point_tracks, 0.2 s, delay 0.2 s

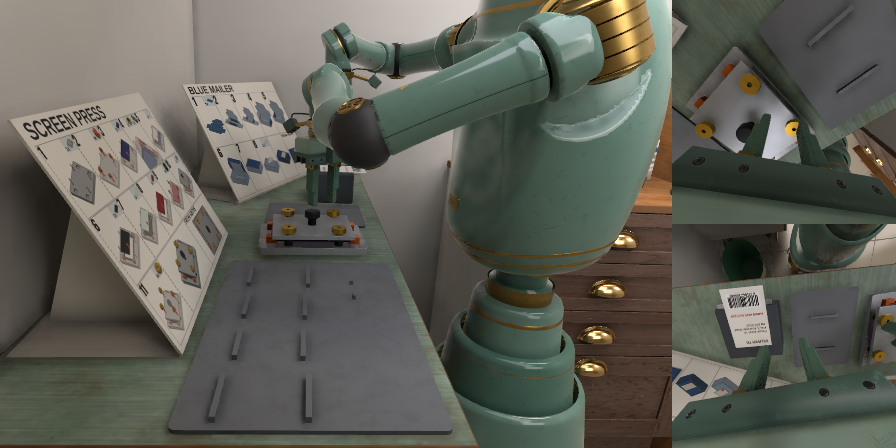R -1 -202 1173, -5 95 31, 19 31 -93, 40. L -27 -52 986, -5 95 31, 75 -17 64, 37. Base. Camera 334, 5 -95 -31
0: (337.1, 84.5, 1.135)
1: (332.4, 135.4, 1.201)
2: (337.1, 139.3, 1.145)
10: (323.7, 136.0, 0.949)
11: (332.0, 194.9, 1.004)
12: (309.8, 198.8, 0.968)
base: (0.000, 0.000, 0.000)

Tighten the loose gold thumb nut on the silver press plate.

10: (298.3, 136.2, 0.944)
11: (305.3, 194.5, 1.005)
12: (287.9, 200.2, 0.958)
